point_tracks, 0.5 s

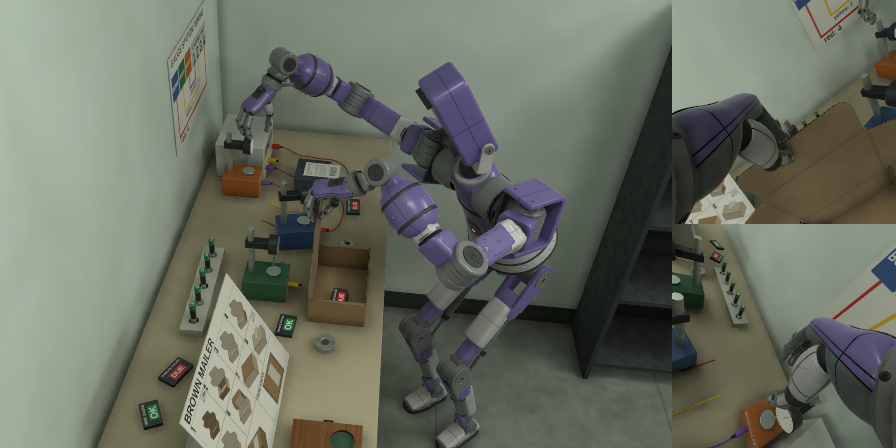R -233 -276 2188, -5 78 62, -78 36 -52, 48, tips 15 16 124, 21 78 126, 4 78 126, -13 78 122. L -47 -27 1864, -31 73 61, 94 35 5, 0, tips 15 -38 124, 21 -51 126, 4 -52 125, -13 -50 122. Base. Camera 1425, 5 -78 -62
0: (256.3, 94.7, 2.114)
1: (266.2, 127.3, 2.206)
2: (247.4, 133.9, 2.171)
3: (0.015, 0.016, 0.124)
4: (0.021, 0.078, 0.126)
5: (0.004, 0.078, 0.126)
6: (-0.013, 0.078, 0.122)
10: (331.0, 176.2, 1.790)
11: (320.4, 213.7, 1.864)
12: (313.0, 211.0, 1.863)
13: (0.015, -0.038, 0.124)
14: (0.021, -0.051, 0.126)
15: (0.004, -0.052, 0.125)
16: (-0.013, -0.050, 0.122)
base: (0.000, 0.000, 0.000)

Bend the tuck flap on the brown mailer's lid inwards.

0: (256.4, 94.7, 2.114)
1: (266.3, 127.3, 2.205)
2: (247.5, 133.9, 2.171)
3: (0.015, 0.015, 0.124)
5: (0.004, 0.078, 0.125)
10: (350.4, 185.9, 1.804)
11: (324.0, 217.0, 1.870)
12: (317.9, 212.4, 1.865)
13: (0.019, -0.071, 0.106)
14: (0.019, -0.027, 0.114)
15: (0.005, -0.044, 0.120)
16: (-0.011, -0.042, 0.119)
